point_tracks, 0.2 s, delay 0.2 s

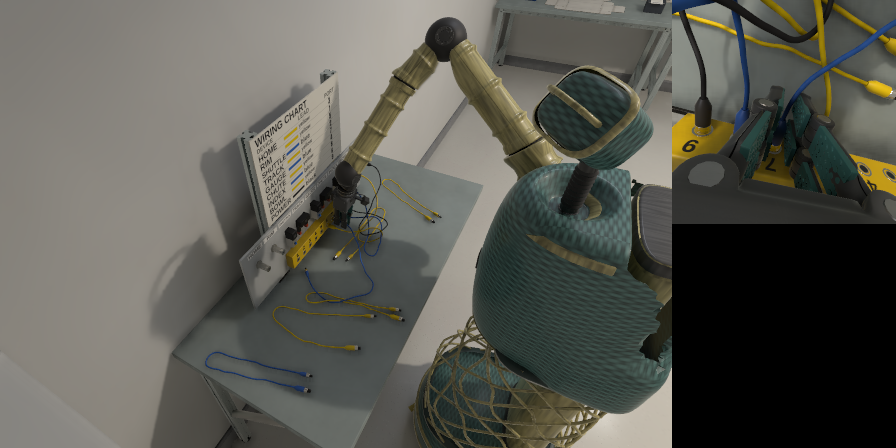R 23 -12 1501, -7 67 74, -49 62 -61, 12. Base. Camera 1109, -5 -71 -70
0: (344.1, 196.5, 1.412)
1: (343.3, 217.0, 1.511)
2: (339.1, 222.4, 1.491)
base: (0.000, 0.000, 0.000)

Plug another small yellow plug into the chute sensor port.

0: (344.6, 196.5, 1.411)
1: (344.8, 215.8, 1.514)
2: (338.6, 223.7, 1.486)
